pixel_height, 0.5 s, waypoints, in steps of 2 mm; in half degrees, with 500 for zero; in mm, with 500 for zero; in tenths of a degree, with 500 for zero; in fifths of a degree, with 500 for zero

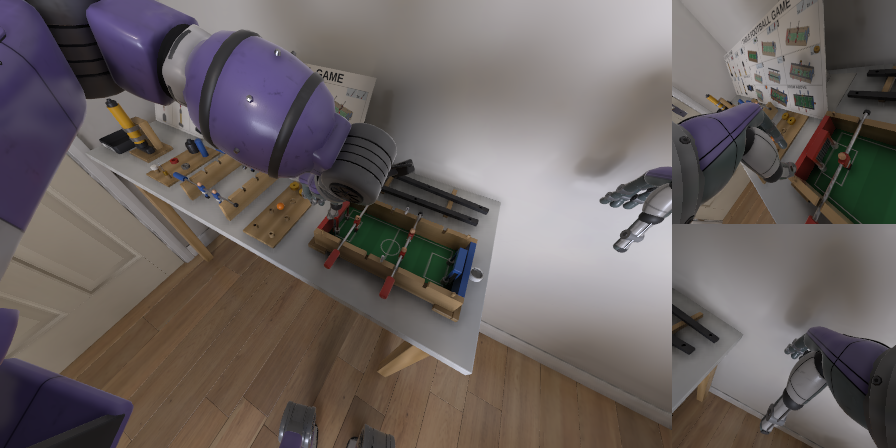R 491 303 248, 0 100 0, 50 0 86, 96, tips 15 -12 123, 21 106 124, 4 106 125, -13 107 122. L -21 345 317, -4 100 6, 49 7 -87, 13, tips 15 -27 124, 15 -67 125, 7 -43 74, -10 -40 66. Base. Head 14 52. Camera 1238, 0 78 62, 100 0 0

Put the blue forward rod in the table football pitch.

R616220467500500500500t500500500i500500500m500500500r500500500 L245181448495567499501t500500500i500500500m500500500r499499499 B500500500
